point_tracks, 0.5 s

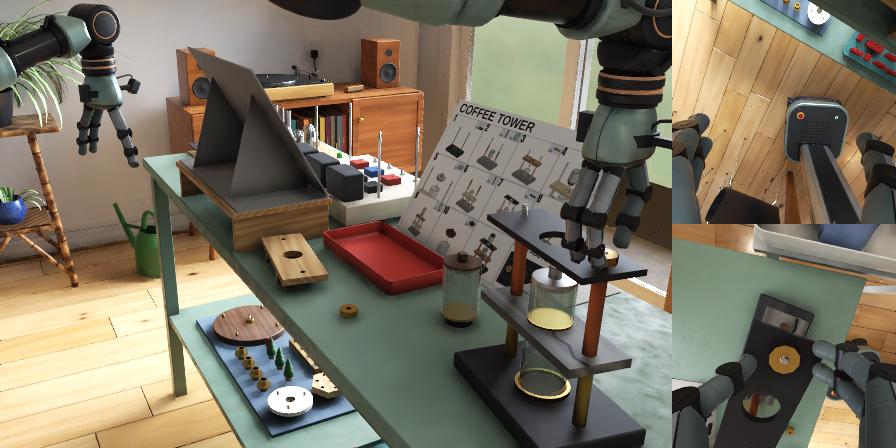R 282 20 715, 0 93 36, -76 23 -61, 50, tips 0 -34 145, 12 33 146, -12 34 146. L -428 -134 1292, 0 93 35, 77 22 -59, 126, tips 0 75 145, 12 -74 147, -12 -74 147. Base. Camera 525, 0 -93 -36
0: (622.3, 129.2, 0.672)
1: (622.1, 234.1, 0.736)
2: (587.3, 250.7, 0.693)
3: (0.000, -0.034, 0.145)
4: (0.012, 0.033, 0.146)
5: (-0.012, 0.034, 0.146)
10: (100.5, 88.1, 1.249)
11: (131.4, 158.5, 1.248)
12: (86.7, 145.8, 1.335)
13: (0.000, 0.075, 0.145)
14: (0.012, -0.074, 0.147)
15: (-0.012, -0.074, 0.147)
base: (0.000, 0.000, 0.000)

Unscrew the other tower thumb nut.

0: (619.0, 137.7, 0.675)
1: (616.8, 242.8, 0.735)
2: (586.6, 256.9, 0.700)
3: (0.000, -0.027, 0.146)
4: (0.012, 0.027, 0.147)
5: (-0.012, 0.026, 0.147)
10: (100.5, 88.0, 1.249)
11: (131.3, 158.4, 1.248)
12: (86.7, 145.8, 1.335)
